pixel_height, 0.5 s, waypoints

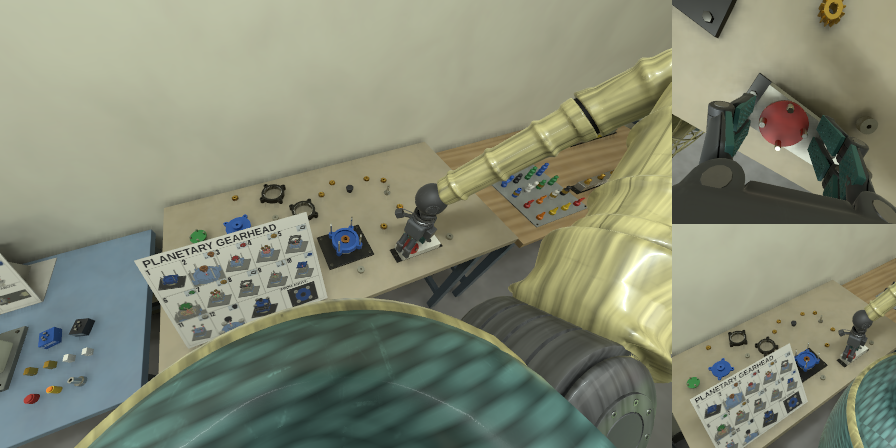R 259 740 461, 0 100 0, 75 0 66, 76. Base. Head -21 53. Camera 789, 0 80 60, 100 0 0

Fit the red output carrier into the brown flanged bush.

R410243049500500500440 B500500500
